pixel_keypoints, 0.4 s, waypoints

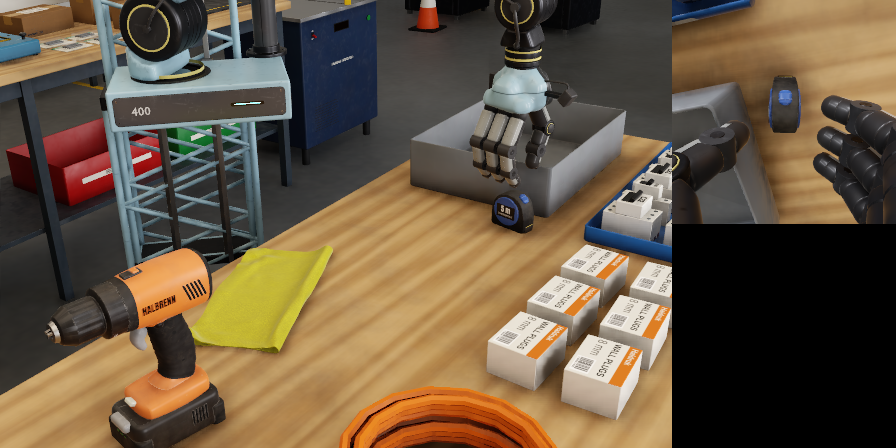R 316 -105 1399, 4 90 43, -78 30 -56, 62, tips 0 -44 176, 30 41 178, 0 41 178, -30 41 178. Camera 641, -3 -90 -43

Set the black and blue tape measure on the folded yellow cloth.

R677365524686450523659468525t500501500i500500500m500500500r500500500
